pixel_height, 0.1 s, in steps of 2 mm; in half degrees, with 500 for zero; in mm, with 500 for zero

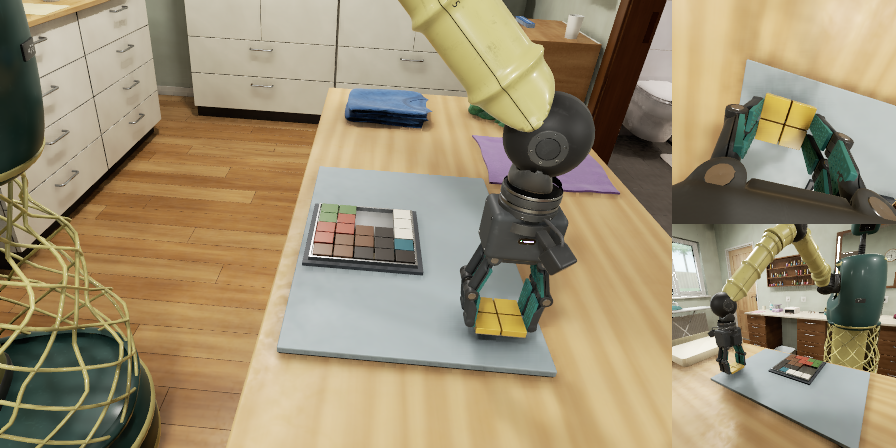R 226 417 493, 0 100 0, -100 0 8, 61. Camera 1292, 3 53 85, 100 -5 0

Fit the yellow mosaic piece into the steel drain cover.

R493293443500500500493
